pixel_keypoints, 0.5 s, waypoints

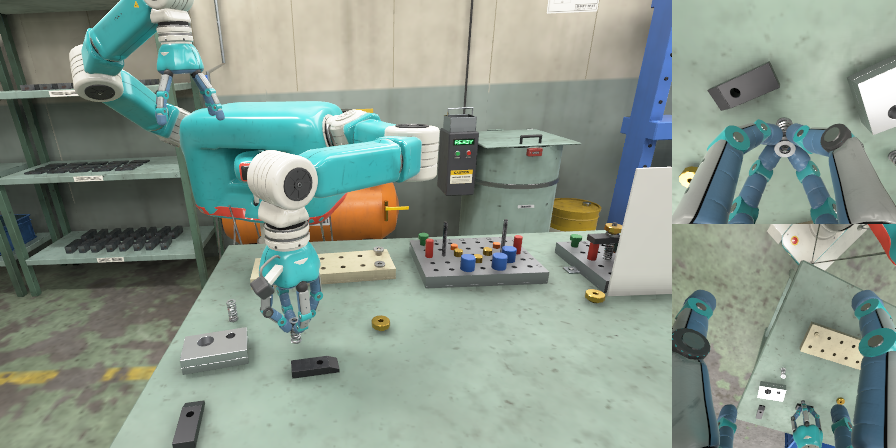R -288 -215 783, 4 93 36, 93 9 -35, 126, tips 0 -73 123, 72 0 123, 0 72 123, -72 0 123. L -60 142 584, 4 93 37, -86 21 -45, 10, tips 0 12 123, 11 0 122, 0 -11 124, -12 0 123. Base. Camera 395, -4 -93 -36

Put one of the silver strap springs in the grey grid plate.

R342236500 L466463483466584488478579481t500490494i487500493m500516491r515500492 B500500500
